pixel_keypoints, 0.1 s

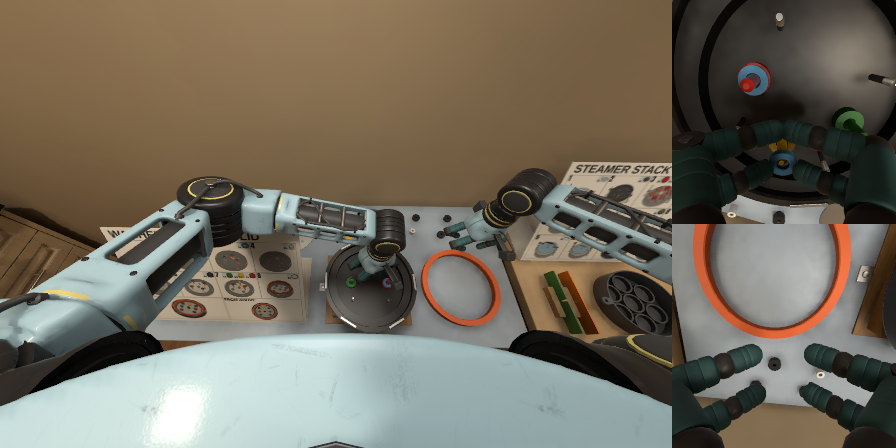R 341 52 594, 0 49 87, -99 10 -6, 29, tips 19 -23 109, 19 22 109, -19 22 109, -19 -23 109. L 99 125 618, 1 50 87, -91 35 -20, 0, tips 19 5 109, 19 -7 108, -19 -16 108, -19 15 108. Base. Head 0 60. Camera 679, 0 -49 -87

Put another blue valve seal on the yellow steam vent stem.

R654494500636526500617529500t500501500i500500500m500500500r500500500 L541545524530570520537566520t500498499i500503498m500502499r500497499 B500500500
